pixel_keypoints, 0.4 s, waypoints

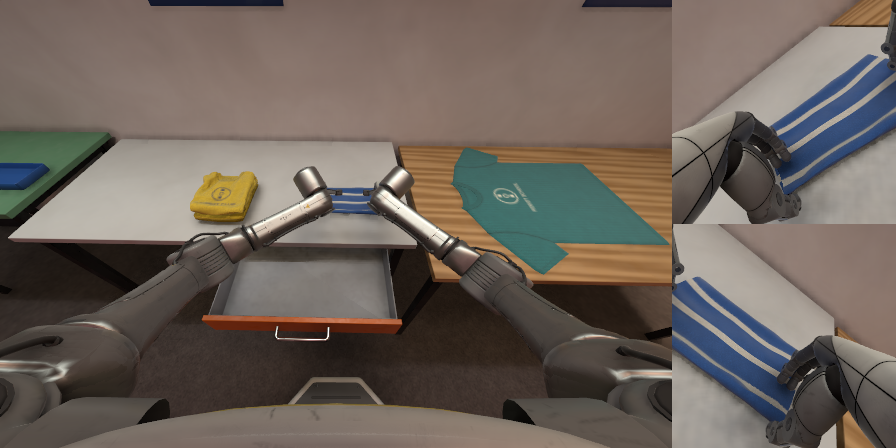R 162 -69 892, 0 65 76, 1 -76 65, 49, tips 13 18 134, 25 83 136, 7 83 135, -12 84 131. L -58 -70 890, 1 65 76, -1 76 -65, 43, tips 14 -21 134, 25 -80 135, 6 -81 135, -11 -81 131. Base. Head 0 50. Camera 1501, 0 -64 -77

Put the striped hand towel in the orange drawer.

R544441519540484522538468513t500500500i500499500r500500500 L482441519484483523485469514t500500500i500501500r500500500
